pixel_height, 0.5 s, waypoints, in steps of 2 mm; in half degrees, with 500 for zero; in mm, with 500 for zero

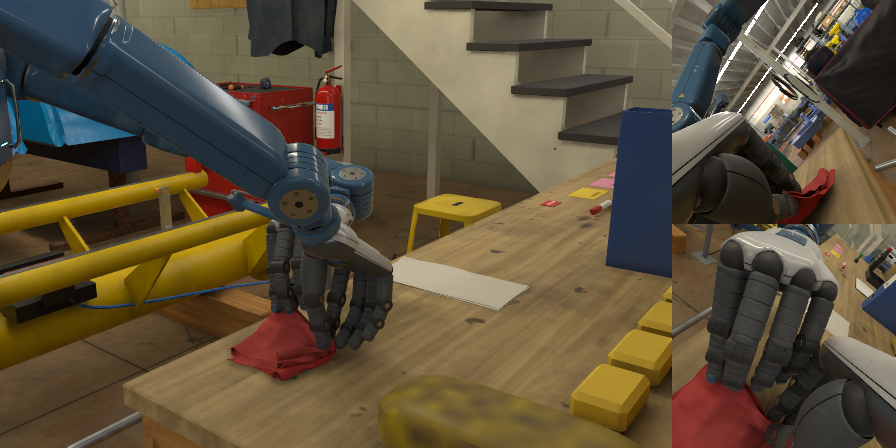R -8 451 966, -7 100 -6, 60 9 80, 0, tips 23 49 175, 30 70 178, 6 67 177, -18 71 173, -39 74 155. L -82 424 1027, -12 78 -61, 49 58 65, 0, tips 19 -57 177, 32 -72 179, 6 -74 179, -18 -70 173, -39 -73 155. Camera 1345, 0 28 96, 100 1 0

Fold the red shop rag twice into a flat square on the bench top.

R335323454500500500536t499489501i500524500m500528501r500524500l500524500 L285300461500500500501t504484495i497510497m500506498r500500500l500500500
